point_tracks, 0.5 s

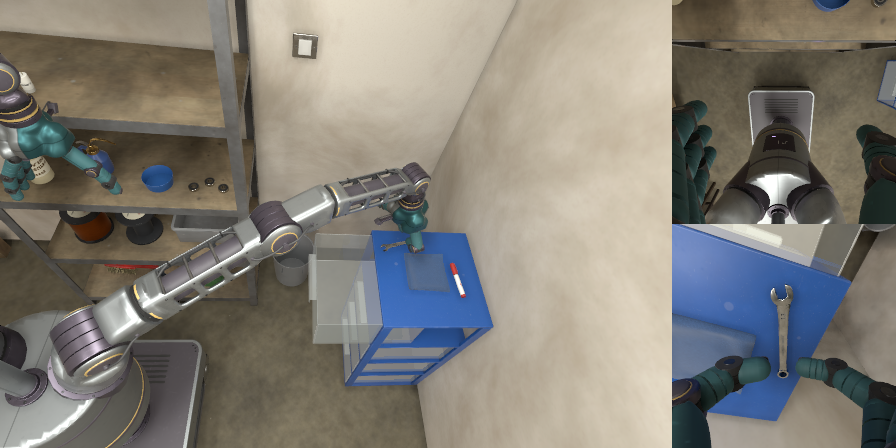R 261 46 1394, 9 51 85, -33 -79 51, 31, tips 0 -32 208, 37 164 206, 0 27 211, -37 164 206. L -743 -108 1031, -13 58 81, 99 4 13, 202, tips 0 120 232, 37 -117 234, 0 -117 234, -37 -117 234. Camera 2049, 13 -58 -81
0: (406.9, 218.5, 1.292)
1: (407.4, 240.8, 1.381)
2: (401.7, 229.9, 1.407)
3: (0.000, -0.032, 0.208)
4: (0.037, 0.164, 0.206)
5: (0.000, 0.027, 0.211)
6: (-0.037, 0.164, 0.206)
10: (45.3, 152.2, 0.934)
11: (109.7, 185.8, 1.045)
12: (22.7, 181.8, 1.016)
13: (0.000, 0.120, 0.232)
14: (0.037, -0.117, 0.234)
15: (0.000, -0.117, 0.234)
16: (-0.037, -0.117, 0.234)

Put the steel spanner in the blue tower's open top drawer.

0: (404.3, 221.3, 1.305)
1: (404.8, 243.0, 1.395)
2: (399.5, 232.6, 1.420)
3: (0.000, -0.030, 0.208)
4: (0.037, 0.164, 0.207)
5: (0.000, 0.026, 0.211)
6: (-0.037, 0.164, 0.207)
10: (45.1, 152.2, 0.934)
11: (109.7, 185.8, 1.045)
12: (22.7, 181.8, 1.016)
